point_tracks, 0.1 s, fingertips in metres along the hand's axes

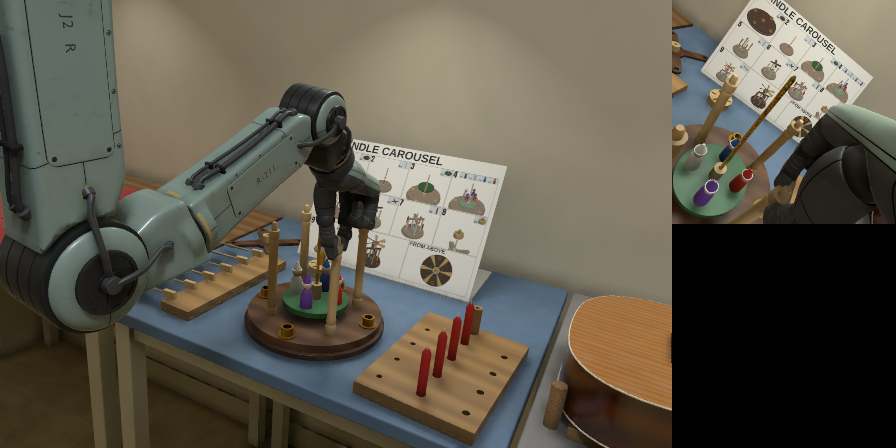R 5 33 912, -5 93 37, 50 -30 81, 8, tips 19 35 149, 22 72 150, 8 54 75, -14 51 68. Base. Camera 527, 7 -94 -34
0: (341.6, 171.8, 0.867)
1: (333.5, 246.2, 0.901)
2: (342.3, 240.4, 0.924)
3 thumb: (0.019, 0.035, 0.149)
4 index: (0.022, 0.072, 0.150)
5 middle: (0.008, 0.054, 0.075)
6 ring: (-0.014, 0.051, 0.068)
base: (0.000, 0.000, 0.000)

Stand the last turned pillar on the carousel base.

0: (341.7, 171.2, 0.867)
1: (332.8, 246.2, 0.898)
2: (343.1, 239.3, 0.925)
3 thumb: (0.020, 0.031, 0.149)
4 index: (0.021, 0.078, 0.150)
5 middle: (0.008, 0.054, 0.076)
6 ring: (-0.014, 0.051, 0.069)
